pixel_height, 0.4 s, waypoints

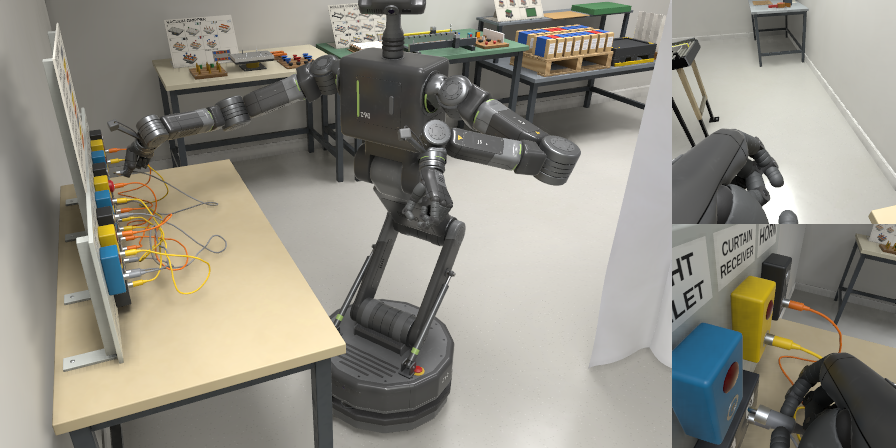R -653 719 1634, -43 89 -13, -30 0 95, 3, tips 19 34 106, 19 58 108, 7 45 62, -10 43 55, -22 42 51. L 165 645 1160, -49 83 -27, -47 1 88, 12, tips 17 -28 106, 17 -66 108, 7 -44 74, -10 -40 66, -21 -39 60. Base. Camera 880, -1 48 88, 100 2 0

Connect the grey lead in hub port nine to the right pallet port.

R122174164502492494497t501508497i501492496m500500500r500500500l500500500 L412225236500500500501t499500500i500500500m500500500r500500500l500500500 B500500500
